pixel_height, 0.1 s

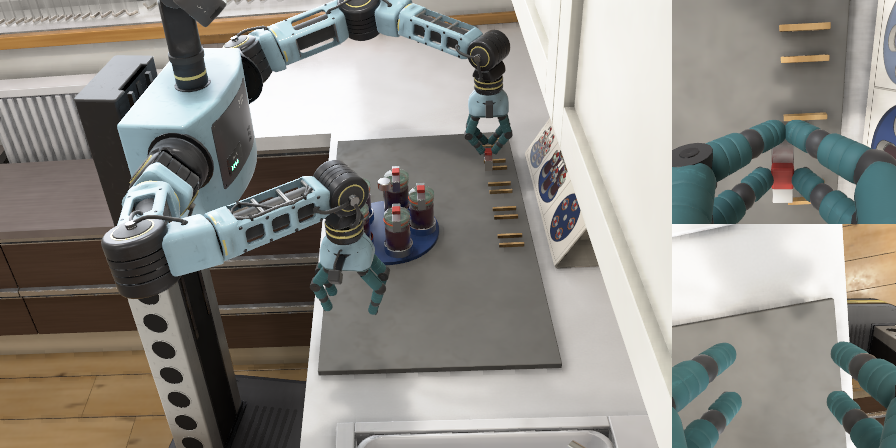R -59 901 1011, 0 100 0, -98 0 21, 59, tips 19 -38 131, 19 38 131, -19 38 131, -19 -38 131. L 243 948 1533, 1 100 0, 99 -1 -10, 0, tips 18 7 129, 19 -6 128, -19 -15 130, -19 13 130. Base. Camera 1064, -6 59 80, 100 9 0

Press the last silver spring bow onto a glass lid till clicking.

R351297163500500500501t500500500i500500500m500500500r500500500 L461138144500499502500t500498499i500503499m500509497r500492497 B500500500
